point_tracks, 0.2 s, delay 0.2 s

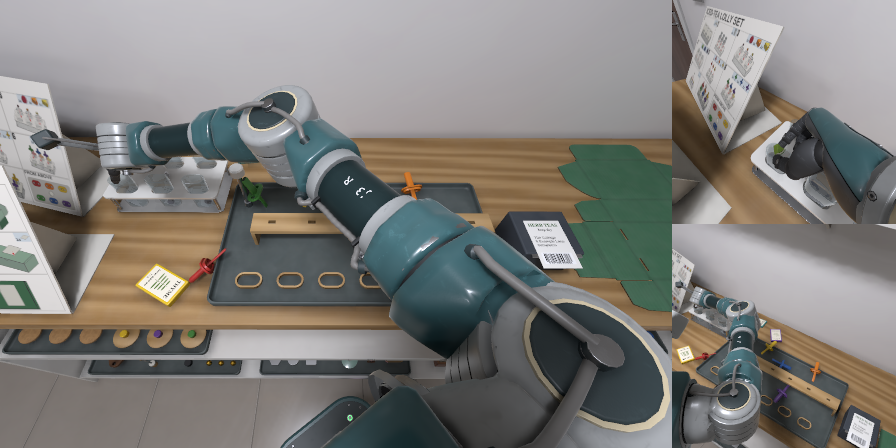R -497 -114 670, -50 53 68, -30 -85 44, 4, tips 15 32 124, 16 58 126, 7 44 68, -10 42 60, -22 40 55. Base. Head -34 54. Camera 1476, 0 -58 -82
0: (114.6, 133.3, 0.588)
1: (114.7, 176.6, 0.665)
2: (115.1, 168.5, 0.676)
3: (0.015, 0.032, 0.124)
4: (0.016, 0.058, 0.126)
5: (0.007, 0.044, 0.068)
6: (-0.010, 0.042, 0.060)
7: (-0.022, 0.040, 0.055)
base: (0.000, 0.000, 0.000)
head: (-0.601, 0.950)

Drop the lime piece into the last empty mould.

0: (114.6, 133.3, 0.588)
1: (114.8, 176.6, 0.665)
2: (115.1, 168.4, 0.676)
3: (0.015, 0.031, 0.124)
4: (0.016, 0.059, 0.126)
6: (-0.010, 0.042, 0.059)
7: (-0.021, 0.040, 0.054)
